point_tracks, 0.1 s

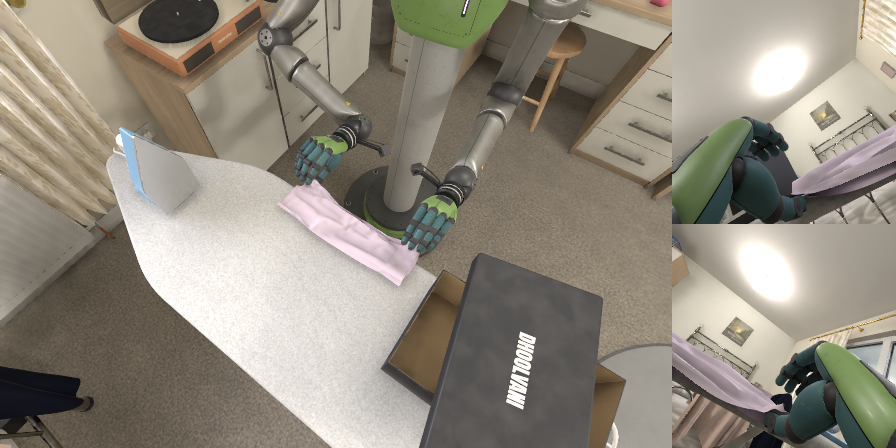R -59 -103 832, -55 84 2, -25 -15 -96, 33, tips 15 18 125, 21 66 126, 4 65 126, -12 66 122, -27 64 109. L 154 39 735, -54 84 -1, 23 16 96, 60, tips 15 -10 125, 21 -84 125, 4 -85 126, -12 -85 121, -26 -84 111. Camera 1588, -2 -46 -89
0: (337.6, 137.6, 0.830)
1: (313.5, 182.7, 0.857)
2: (306.4, 176.8, 0.807)
3: (0.015, 0.018, 0.125)
4: (0.021, 0.066, 0.126)
5: (0.004, 0.065, 0.126)
6: (-0.012, 0.066, 0.122)
7: (-0.027, 0.064, 0.109)
10: (438.7, 193.8, 0.737)
11: (408.6, 243.6, 0.774)
12: (407.5, 239.4, 0.697)
13: (0.015, -0.010, 0.125)
14: (0.021, -0.084, 0.125)
15: (0.004, -0.085, 0.126)
16: (-0.012, -0.085, 0.121)
17: (-0.026, -0.084, 0.111)

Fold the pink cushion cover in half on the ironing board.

0: (338.0, 138.3, 0.833)
1: (313.3, 182.7, 0.855)
2: (307.7, 178.0, 0.815)
3: (0.015, 0.025, 0.125)
4: (0.021, 0.060, 0.126)
5: (0.004, 0.060, 0.126)
6: (-0.012, 0.062, 0.122)
7: (-0.027, 0.059, 0.109)
15: (0.004, -0.086, 0.126)
17: (-0.027, -0.088, 0.109)
